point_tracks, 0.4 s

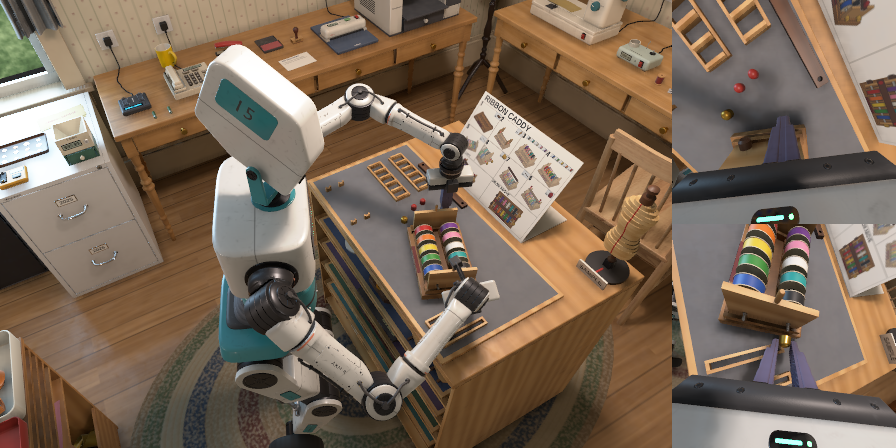R 362 198 1329, 24 16 96, 95 -26 -19, 21. L 342 -43 1539, 6 66 75, 100 -10 1, 0. Base. Camera 1212, -6 -66 -75
0: (468.8, 294.8, 1.214)
1: (460.2, 297.4, 1.333)
2: (475.1, 293.9, 1.325)
10: (447.6, 182.0, 1.449)
11: (446.3, 209.2, 1.539)
12: (440.1, 209.8, 1.539)
base: (0.000, 0.000, 0.000)

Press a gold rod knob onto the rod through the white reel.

0: (469.4, 292.3, 1.217)
1: (464.4, 294.3, 1.334)
2: (471.8, 292.7, 1.330)
10: (448.0, 183.5, 1.444)
11: (446.8, 210.5, 1.534)
12: (440.3, 211.1, 1.534)
